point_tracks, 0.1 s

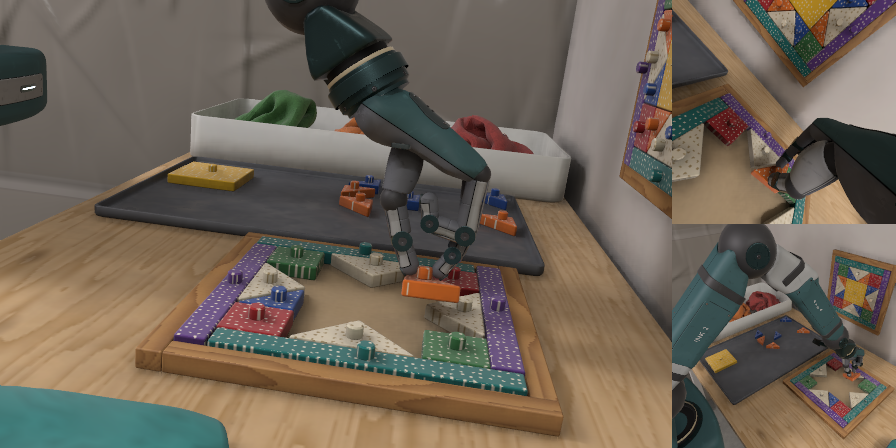R 74 31 556, -10 98 17, 98 13 -16, 2, tips 15 34 124, 16 59 125, 6 44 68. Base. Camera 1033, 9 -96 -28
0: (444.5, 112.6, 0.536)
1: (411.9, 258.8, 0.558)
2: (438.8, 262.6, 0.554)
3: (0.015, 0.034, 0.124)
4: (0.016, 0.059, 0.125)
5: (0.006, 0.044, 0.068)
base: (0.000, 0.000, 0.000)

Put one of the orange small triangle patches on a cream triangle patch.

0: (446.5, 138.7, 0.541)
1: (416.1, 284.0, 0.559)
2: (440.6, 287.2, 0.556)
3: (0.015, 0.036, 0.123)
4: (0.016, 0.057, 0.125)
